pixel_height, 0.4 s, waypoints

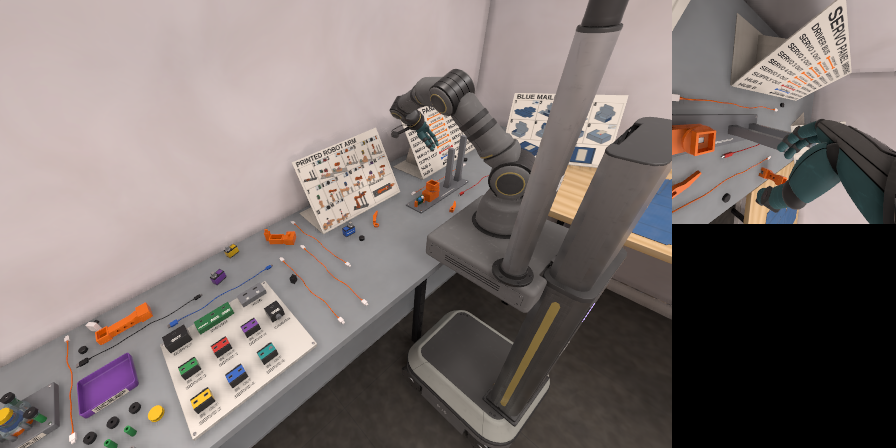R 315 549 1116, 50 77 -40, 43 18 89, 48, tips 13 9 105, 20 70 105, 6 70 105. Base. Camera 785, -7 62 78, 99 11 0

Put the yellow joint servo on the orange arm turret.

R429140261490447515501t500500500i501501500m500500500 B500500500
